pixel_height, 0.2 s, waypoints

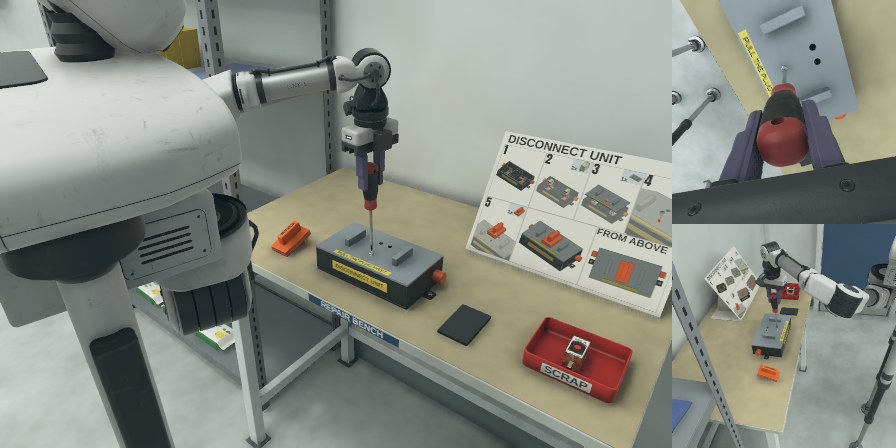R 60 407 923, 1 100 0, 77 -1 64, 31. Base. Camera 649, -1 48 88, 100 3 0

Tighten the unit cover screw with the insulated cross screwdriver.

R369180242499439501490 B500500500
